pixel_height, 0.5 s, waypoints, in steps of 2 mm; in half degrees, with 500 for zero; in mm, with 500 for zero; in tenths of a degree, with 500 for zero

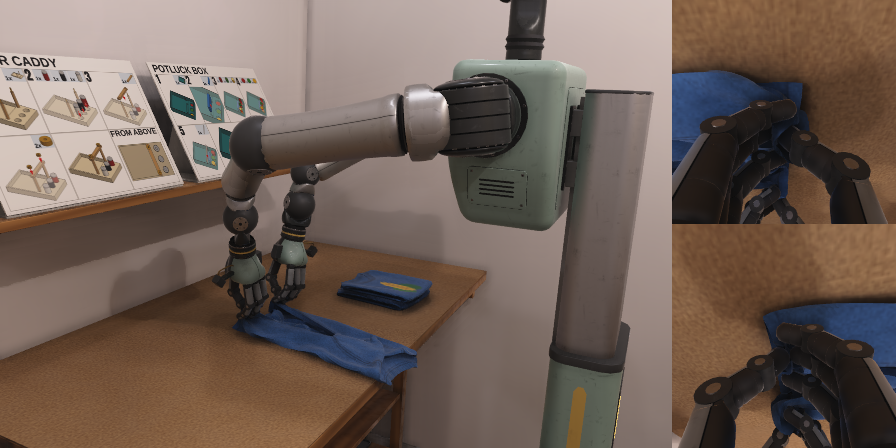R -119 517 1436, -18 98 -10, 80 8 -60, 0, tips 0 -5 142, 23 3 144, 0 12 147, -23 4 144. L -189 518 1341, 3 98 20, -81 -9 57, 0, tips 0 3 143, 23 0 143, 0 -12 148, -23 1 144. Base. Camera 1363, 1 22 97, 100 -4 0

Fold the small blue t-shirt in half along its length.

R275300418498501502501t500506497i500501500m500491497r500500499 L248311417503500497500t500493496i500500500m500512495r500500500
